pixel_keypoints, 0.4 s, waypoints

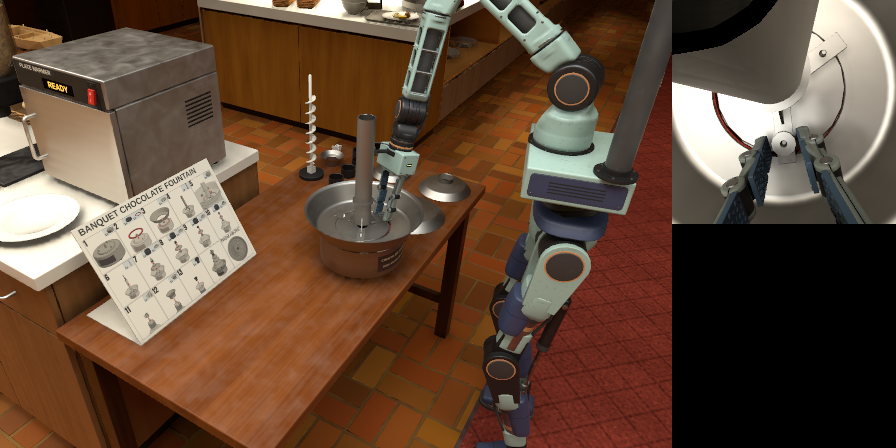R 131 -38 1499, -20 88 43, -54 -46 70, 31. Base. Camera 923, 1 -84 -54

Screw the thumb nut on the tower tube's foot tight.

R552415506553480507539474494 B500500500
